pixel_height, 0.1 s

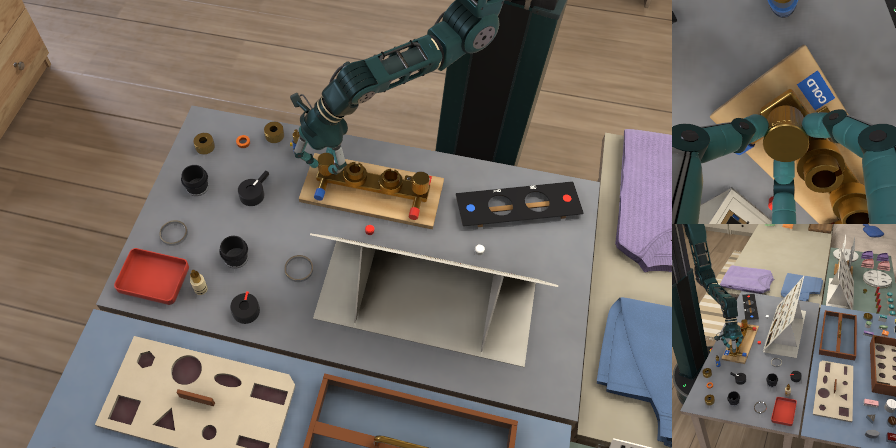R -65 1249 933, -1 100 0, 99 1 16, 31, tips 0 -23 152, 22 13 152, -20 11 152. Base. Camera 1321, -3 85 53, 100 3 0

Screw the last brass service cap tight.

R325160072500519500484t500508497i490494496m510494495
